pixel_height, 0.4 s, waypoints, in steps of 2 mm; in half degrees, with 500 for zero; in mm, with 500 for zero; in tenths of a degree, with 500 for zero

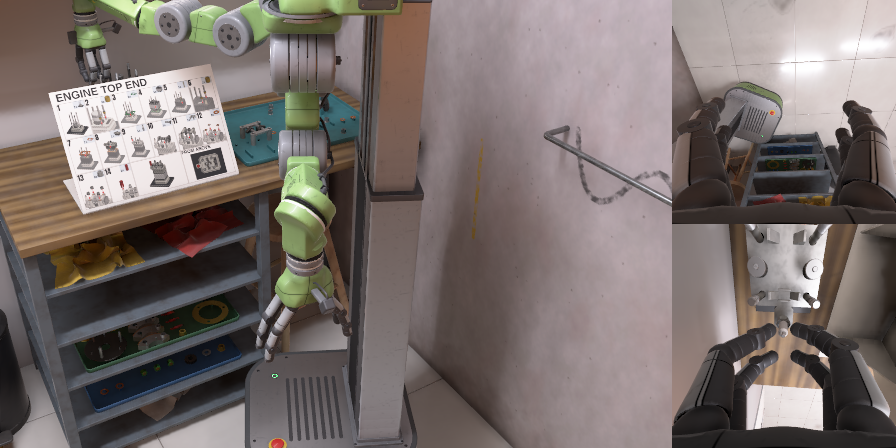R -635 768 1905, 0 100 0, 63 0 -78, 15, tips 18 -16 147, 18 15 147, -18 15 147, -18 -15 146. L -34 857 972, 0 100 0, -89 0 -46, 126, tips 18 74 147, 18 -74 147, -18 -74 147, -18 74 147. Base. Camera 1782, 1 54 84, 100 -2 0

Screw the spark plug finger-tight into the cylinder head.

R099077507500398499500t500500500i500500500m500500500r500500500 L304335462500500500500 B500500500
